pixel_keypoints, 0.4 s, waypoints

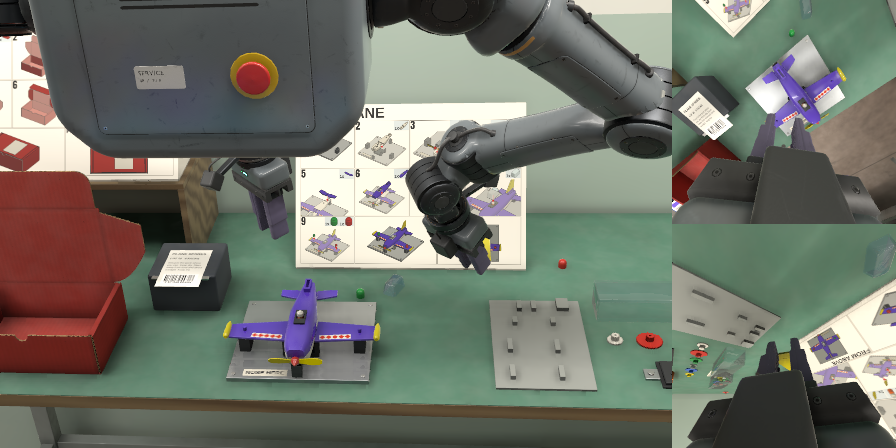R 230 61 1534, 41 57 72, -68 -33 65, 19. L -98 1 1444, 16 81 56, 59 38 -71, 26. Base. Camera 1737, -5 -86 -50

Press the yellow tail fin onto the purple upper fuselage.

R601505488627550503616545493 L458388510477495509459480507 B500500500
